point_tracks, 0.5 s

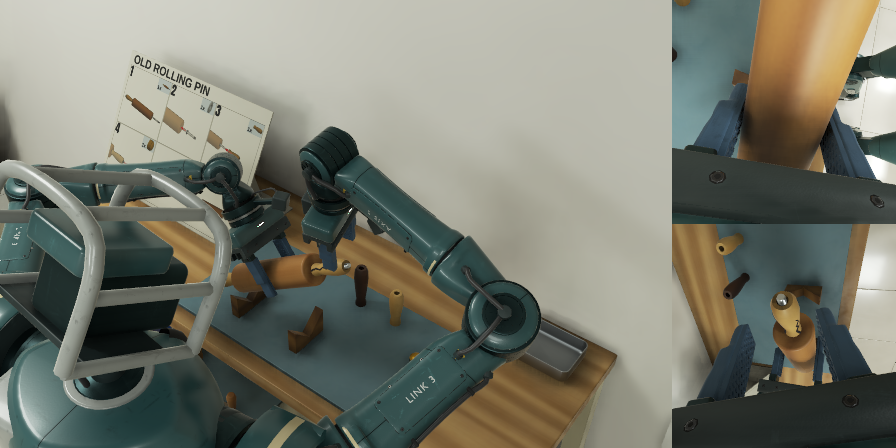R 5 35 1221, 6 59 81, -45 74 -50, 50. L -92 95 1389, 45 86 24, -63 50 -60, 54. Base. Camera 1957, -1 -78 -63
0: (332.8, 197.5, 1.124)
1: (348.6, 229.3, 1.238)
2: (327.4, 264.5, 1.203)
10: (247.5, 218.4, 1.361)
11: (266.6, 290.8, 1.367)
12: (295.4, 267.6, 1.411)
base: (0.000, 0.000, 0.000)

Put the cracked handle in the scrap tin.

0: (331.3, 206.1, 1.141)
1: (345.8, 238.7, 1.253)
2: (327.3, 269.6, 1.222)
10: (247.1, 217.8, 1.360)
11: (268.2, 288.6, 1.369)
12: (293.1, 268.5, 1.407)
